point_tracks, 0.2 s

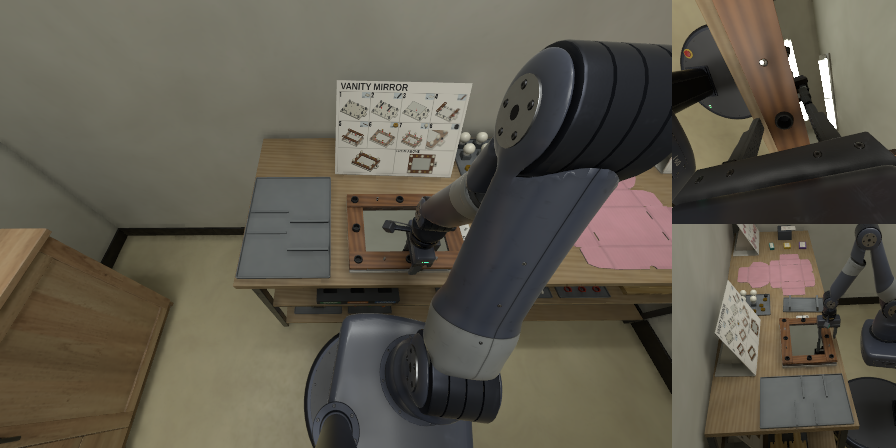R 209 98 728, 1 53 85, -1 -85 53, 64. Base. Camera 1515, 0 -53 -85
0: (421.4, 237.2, 0.626)
1: (412.0, 272.2, 0.706)
2: (407.2, 244.7, 0.750)
base: (0.000, 0.000, 0.000)

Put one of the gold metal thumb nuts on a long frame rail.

0: (421.9, 236.1, 0.622)
1: (412.3, 270.6, 0.703)
2: (407.7, 244.4, 0.745)
